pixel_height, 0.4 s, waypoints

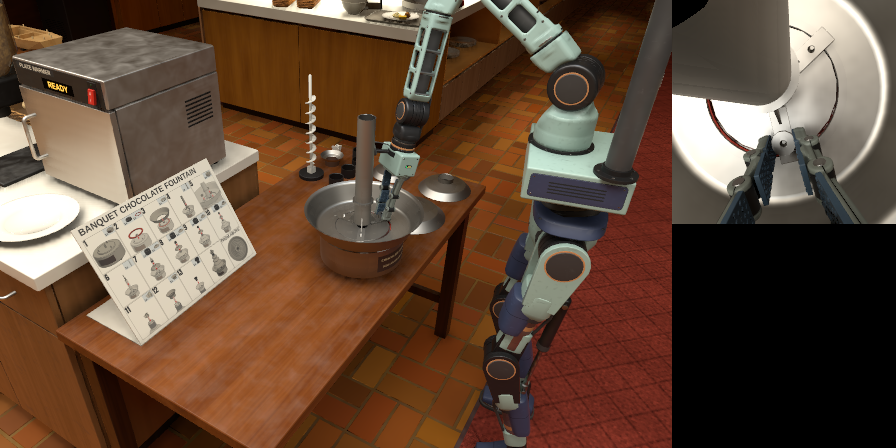R 141 782 1278, -20 97 -9, -43 -1 90, 22. Base. Camera 923, 1 54 84, 100 -1 0

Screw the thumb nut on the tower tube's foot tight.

R383209141499535500491 B500500500
